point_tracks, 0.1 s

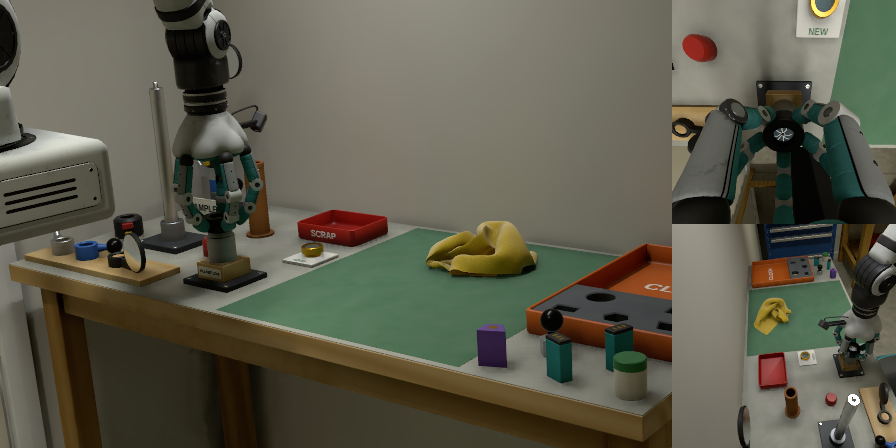R -164 -10 1563, 8 96 26, -8 26 -96, 41, tips 0 -29 147, 27 -9 147, 16 22 146, -17 23 146, -27 -9 146. Base. Camera 469, -8 -96 -25
0: (207.9, 131.5, 1.532)
1: (221.2, 210.6, 1.592)
2: (213.3, 221.8, 1.534)
3: (0.000, -0.029, 0.147)
4: (0.027, -0.009, 0.147)
5: (0.016, 0.022, 0.146)
6: (-0.017, 0.023, 0.146)
7: (-0.027, -0.009, 0.146)
base: (0.000, 0.000, 0.000)

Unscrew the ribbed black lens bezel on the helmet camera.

0: (207.9, 130.8, 1.532)
1: (213.0, 212.2, 1.583)
2: (221.6, 218.8, 1.542)
3: (0.000, -0.018, 0.141)
4: (0.011, -0.004, 0.139)
5: (0.007, 0.010, 0.139)
6: (-0.008, 0.011, 0.139)
7: (-0.012, -0.004, 0.139)
